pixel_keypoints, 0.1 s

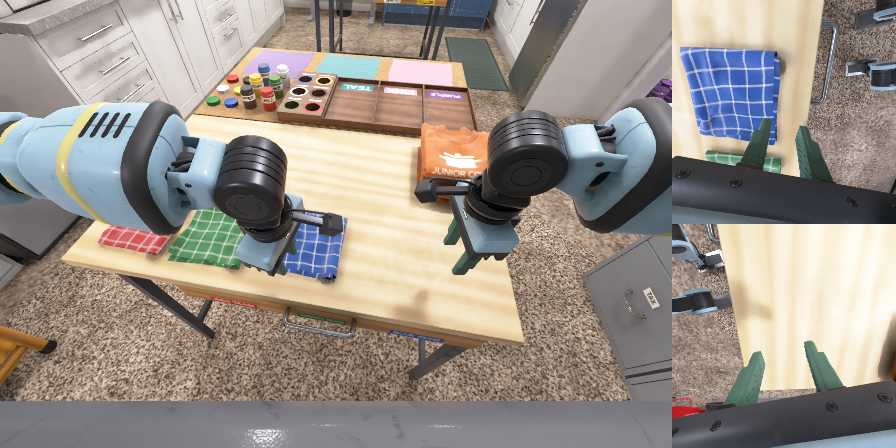R 204 50 460, 0 61 80, 0 -80 61, 48. L -88 60 469, 0 52 86, -35 80 -48, 30. Base. Head 0 53. Camera 1271, 0 -61 -80

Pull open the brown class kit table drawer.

R649474501 L434497501 B470470547
